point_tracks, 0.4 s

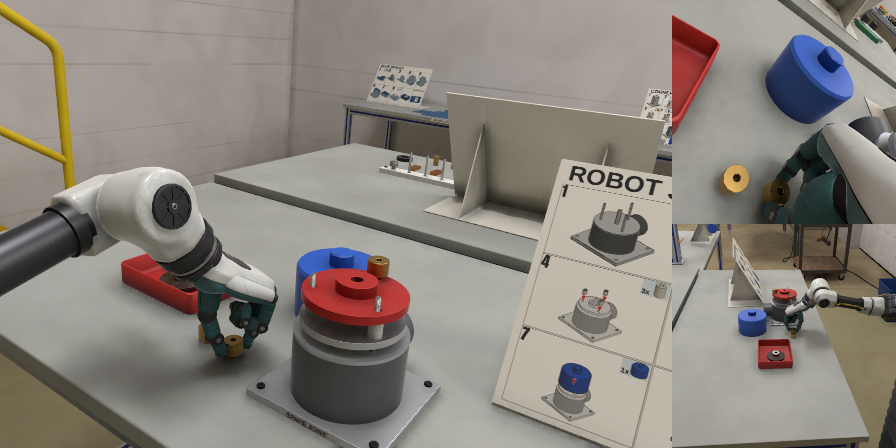R -124 146 666, -8 94 33, 79 -15 60, 9, tips 15 29 124, 16 63 125, 7 44 65, -10 41 57, -21 41 52. Base. Camera 387, 8 -94 -33
0: (235.9, 251.6, 0.626)
1: (223.4, 344.5, 0.657)
2: (244.5, 338.0, 0.675)
3: (0.015, 0.029, 0.124)
4: (0.016, 0.063, 0.125)
5: (0.007, 0.044, 0.065)
6: (-0.010, 0.041, 0.057)
7: (-0.021, 0.041, 0.052)
base: (0.000, 0.000, 0.000)

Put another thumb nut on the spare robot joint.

0: (239.0, 209.4, 0.609)
1: (229.5, 305.9, 0.643)
2: (244.3, 301.9, 0.655)
3: (0.016, 0.040, 0.121)
4: (0.017, 0.052, 0.122)
5: (0.007, 0.045, 0.063)
6: (-0.010, 0.041, 0.056)
